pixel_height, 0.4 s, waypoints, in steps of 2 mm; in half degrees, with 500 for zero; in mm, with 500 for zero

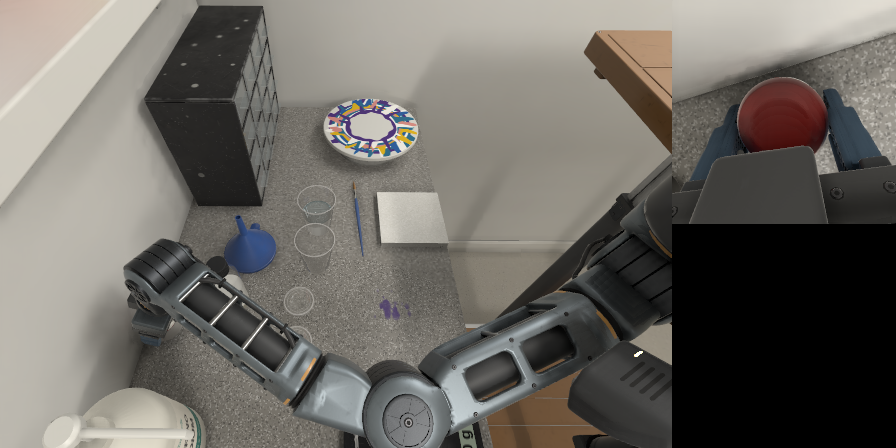R -323 608 227, -40 92 4, 13 1 99, 65. Camera 1556, 0 80 59, 100 0 0

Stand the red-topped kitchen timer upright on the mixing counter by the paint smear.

R136297523500500500475
